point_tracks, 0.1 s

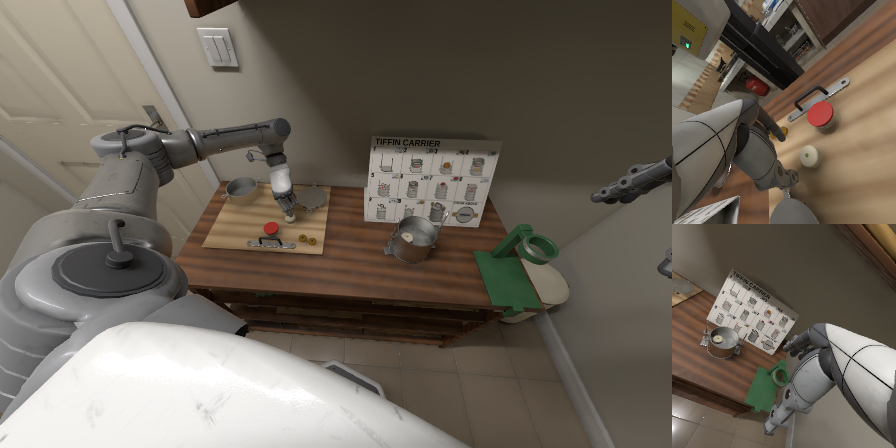R 401 4 302, 0 63 78, 18 -76 62, 104, tips 9 -10 133, 25 112 135, 7 113 135, -11 113 131. L -163 -62 789, 21 59 78, -17 -77 62, 32, tips 13 -17 134, 16 -84 136, 7 -47 80, -11 -44 71. Base. Head 25 51. Camera 661, 0 -63 -78
0: (766.2, 145.8, 0.208)
1: (666.8, 266.3, 0.263)
2: (606.8, 194.3, 0.340)
3: (0.009, -0.010, 0.133)
4: (0.025, 0.112, 0.135)
5: (0.007, 0.113, 0.135)
6: (-0.011, 0.113, 0.131)
10: (274.4, 180.3, 0.695)
11: (288.4, 200.2, 0.805)
12: (288.9, 210.8, 0.773)
13: (0.013, -0.017, 0.134)
14: (0.016, -0.084, 0.136)
15: (0.007, -0.047, 0.080)
16: (-0.011, -0.044, 0.071)
base: (0.000, 0.000, 0.000)
head: (0.440, 0.890)

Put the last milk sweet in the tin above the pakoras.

0: (765.8, 145.8, 0.208)
1: (666.4, 266.3, 0.263)
2: (606.6, 194.3, 0.340)
10: (273.5, 187.8, 0.716)
11: (287.4, 206.0, 0.826)
12: (287.9, 216.9, 0.793)
13: (0.013, -0.016, 0.134)
14: (0.016, -0.085, 0.136)
16: (-0.011, -0.043, 0.071)
